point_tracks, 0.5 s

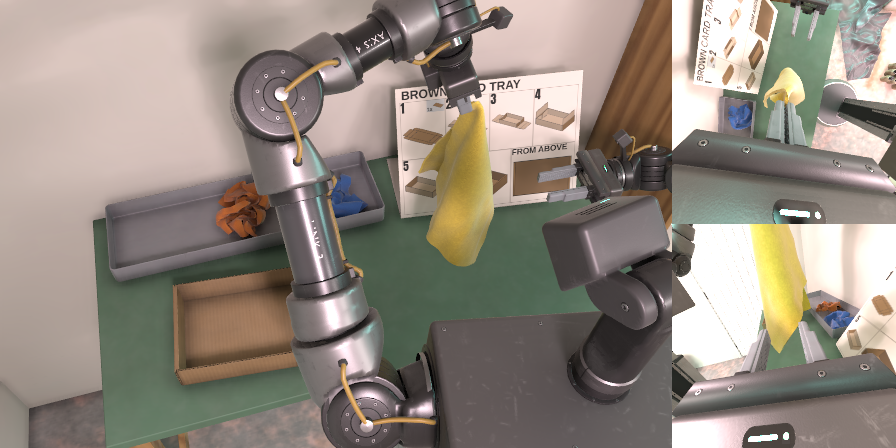R 410 -72 1253, -98 17 -6, -17 -78 60, 41. L 202 -191 1033, 32 43 84, 20 84 -50, 3. Base. Camera 1203, -2 -61 -79
0: (607.7, 174.9, 1.260)
1: (554.0, 197.5, 1.235)
2: (542.2, 174.0, 1.271)
10: (449.3, 53.6, 0.931)
11: (464.7, 107.9, 1.027)
12: (460.5, 97.3, 1.038)
base: (0.000, 0.000, 0.000)

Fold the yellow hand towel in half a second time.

10: (449.3, 53.7, 0.931)
11: (464.7, 107.8, 1.027)
12: (460.5, 97.2, 1.038)
